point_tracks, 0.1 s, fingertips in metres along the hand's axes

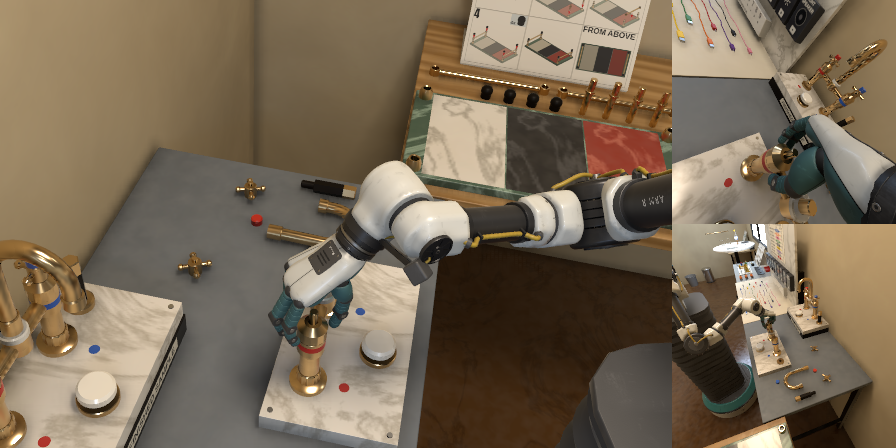R -31 140 987, -9 71 69, -90 24 -35, 47, tips 15 16 124, 24 78 125, 6 78 125, -10 40 66, -21 39 59. Base. Camera 938, 8 -72 -69
0: (318.8, 266.4, 0.904)
1: (334.9, 318.5, 0.999)
2: (290.0, 332.6, 0.975)
3 thumb: (0.015, 0.016, 0.124)
4 index: (0.024, 0.078, 0.125)
5 middle: (0.006, 0.078, 0.125)
6 ring: (-0.010, 0.040, 0.066)
7 little: (-0.021, 0.039, 0.059)
base: (0.000, 0.000, 0.000)

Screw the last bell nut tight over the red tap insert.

0: (318.5, 265.0, 0.904)
1: (329.7, 312.3, 1.005)
2: (293.9, 337.9, 0.968)
4 index: (0.024, 0.079, 0.125)
